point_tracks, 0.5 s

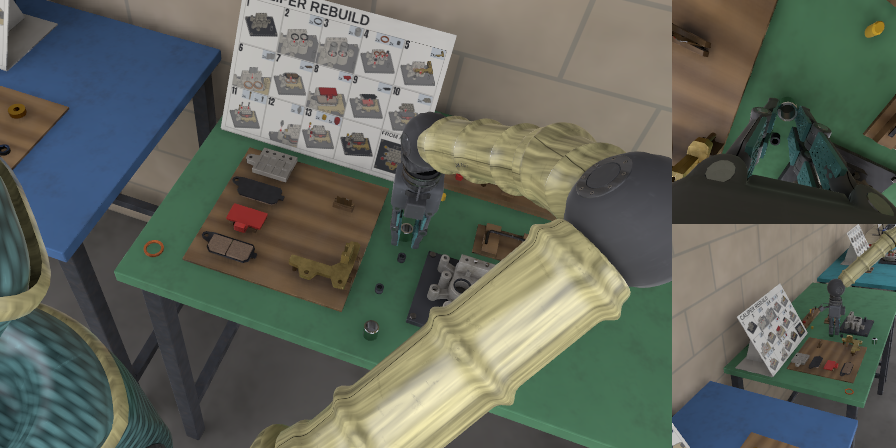R 130 12 1192, -6 62 78, 99 16 -5, 24. Base. Camera 971, 7 -62 -78
0: (416.8, 186.2, 1.098)
1: (394.1, 227.7, 1.193)
2: (418.1, 231.7, 1.191)
base: (0.000, 0.000, 0.000)

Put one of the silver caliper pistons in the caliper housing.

0: (428.3, 166.6, 1.047)
1: (410.4, 212.7, 1.141)
2: (421.7, 214.6, 1.140)
